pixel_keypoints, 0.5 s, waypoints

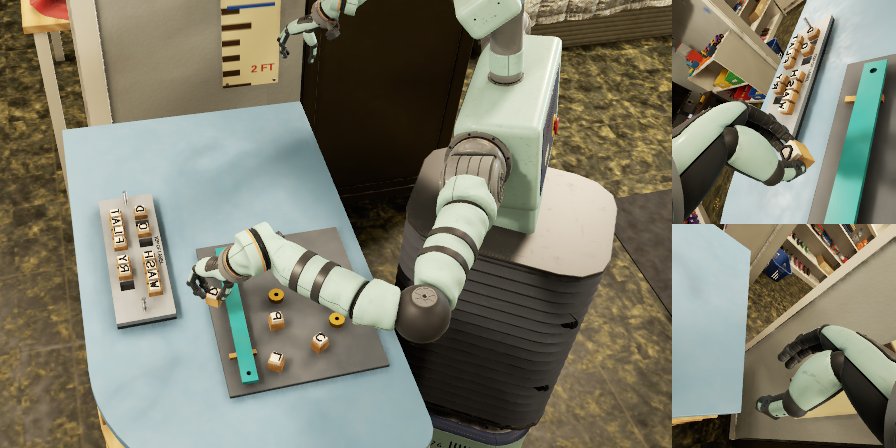R -87 -387 1951, -7 69 72, -95 -27 17, 47, tips 12 10 104, 17 70 105, 4 69 105. L -223 126 1548, -6 69 72, 94 29 -20, 20, tips 13 -23 104, 18 -56 105, 3 -56 105. Base. Camera 1308, 8 -69 -72

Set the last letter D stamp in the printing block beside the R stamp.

R464181500474253500449244500t500500500i500499500m500500500 L289493522303558525289561517t502479493i499513495m500507497 B500500500
